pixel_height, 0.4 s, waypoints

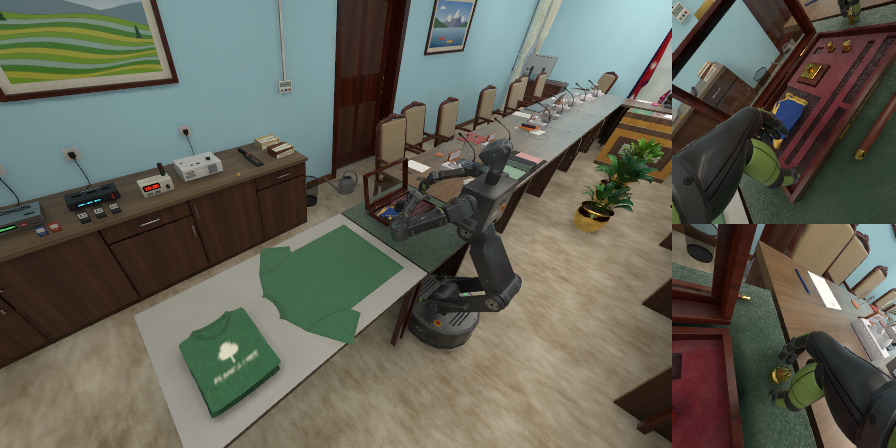R 706 1118 1844, 1 100 0, -3 0 100, 49, tips 15 15 124, 24 79 126, 6 79 125, -10 40 66, -21 39 60. L 474 1043 1451, 0 100 0, 29 0 -96, 56, tips 15 -11 124, 21 -83 125, 4 -82 125, -12 -83 122, -28 -85 109. Base. Camera 1147, 2 62 79, 100 -4 0

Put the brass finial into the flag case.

R421192027500500500490t500506500i500495500m500496500r500500500l501500499 L402213104500500500499t500500500i500500500m500500500r500500500l500500500
